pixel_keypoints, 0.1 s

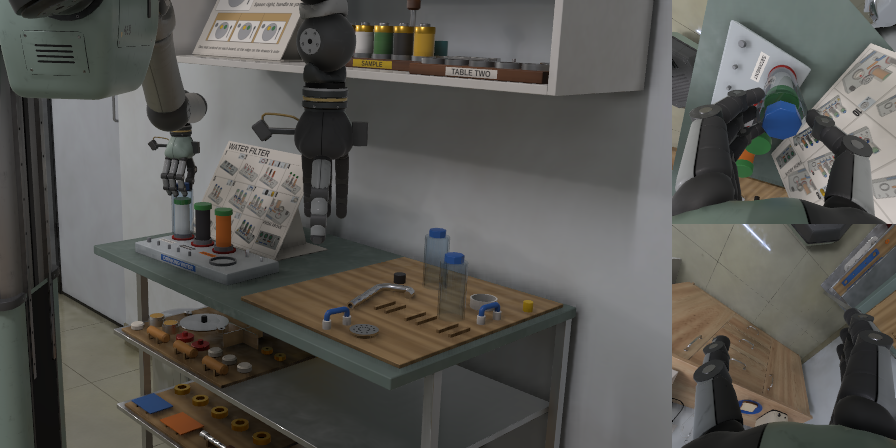R -19 -8 1102, -3 97 23, 5 -23 97, 126, tips 0 -75 145, 23 74 147, 0 74 147, -23 74 147. L -423 -99 2253, -1 97 25, 33 -23 92, 54, tips 0 34 145, 23 -30 146, 0 -38 147, -23 -29 146. Base. Camera 614, 2 -97 -23

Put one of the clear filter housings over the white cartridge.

R487358500i500500500m500500500r500500500 L346381500356443495338448505t500499500i500501500m500501500r500501500 B500500500
